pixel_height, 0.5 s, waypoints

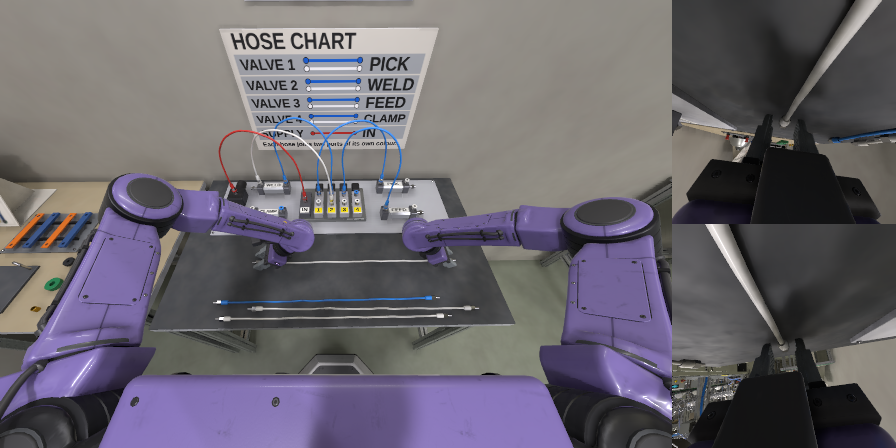R 371 665 337, 71 71 0, 0 0 100, 32. L -249 665 328, -71 70 -3, 4 0 -100, 32. Base. Head 0 54. Camera 684, 0 81 58, 100 0 0

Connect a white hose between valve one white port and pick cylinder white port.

R448257025500502504468 L259259024500498495468 E499500
